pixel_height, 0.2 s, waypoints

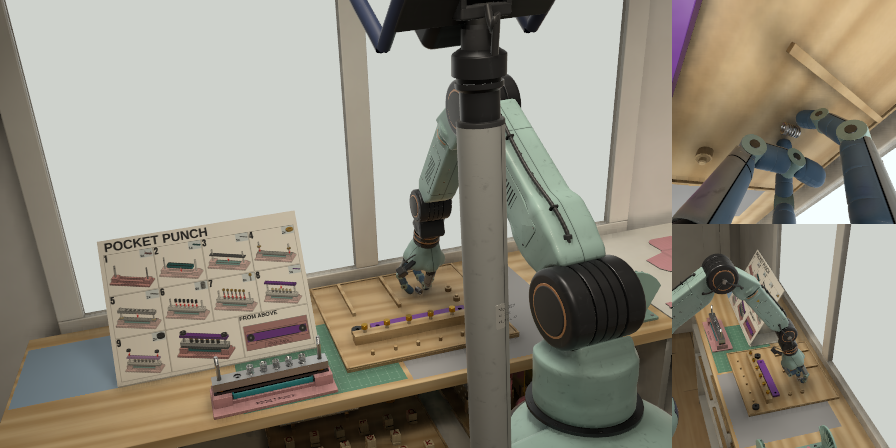R 145 764 1391, -8 97 24, -32 -26 91, 33, tips 0 28 103, 20 11 147, -20 11 147. Base. Camera 787, -3 38 92, 100 7 0

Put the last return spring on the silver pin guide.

R419289021500500500499t500500500i500500500m500499500 B500500500
